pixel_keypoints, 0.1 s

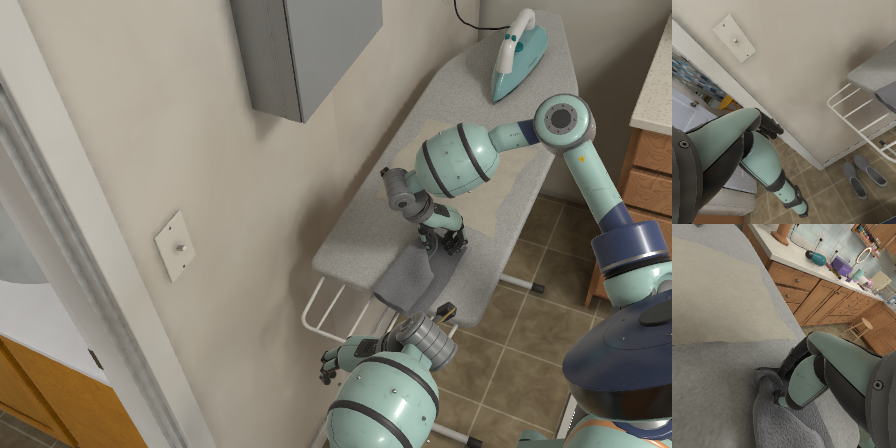R 214 40 1562, -1 68 73, 97 -16 16, 21, tips 15 28 124, 21 64 126, 4 65 125, -13 66 121. L 51 247 1175, 8 67 74, 89 29 -36, 96, tips 15 12 123, 21 -106 124, 4 -106 125, -13 -107 122. Camera 2097, -8 -67 -74

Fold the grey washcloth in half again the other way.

R605469500591529500606526499t500504500i500494500m500495500r500495500 L527667500
